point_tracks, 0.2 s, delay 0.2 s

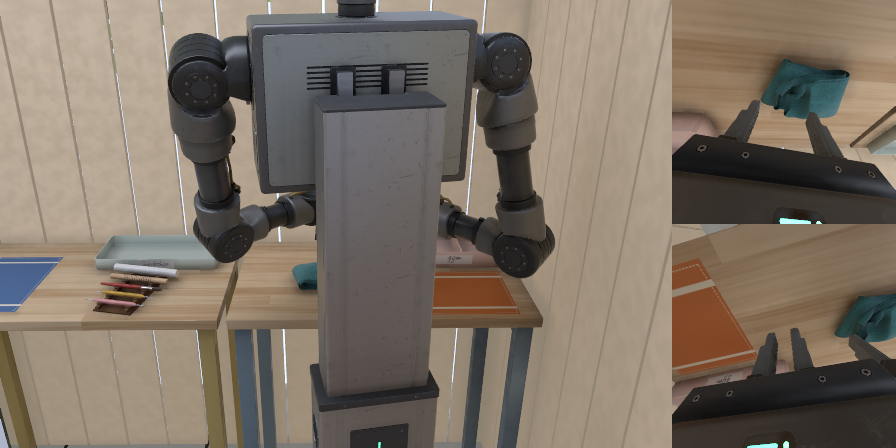R 141 102 1557, -4 81 59, -100 -3 -2, 20. L 0 87 1603, -7 73 68, -99 -15 6, 65. Base. Camera 1600, 0 -92 -40
0: (395.9, 225.1, 1.486)
1: (399.2, 263.8, 1.557)
2: (383.4, 263.4, 1.556)
10: (338.5, 222.4, 1.522)
11: (318.8, 254.0, 1.606)
12: (351.4, 259.0, 1.601)
base: (0.000, 0.000, 0.000)

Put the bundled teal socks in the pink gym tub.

0: (396.0, 225.1, 1.486)
1: (399.3, 263.8, 1.557)
2: (383.4, 263.4, 1.556)
10: (339.0, 226.8, 1.530)
11: (318.2, 258.0, 1.613)
12: (352.6, 263.4, 1.608)
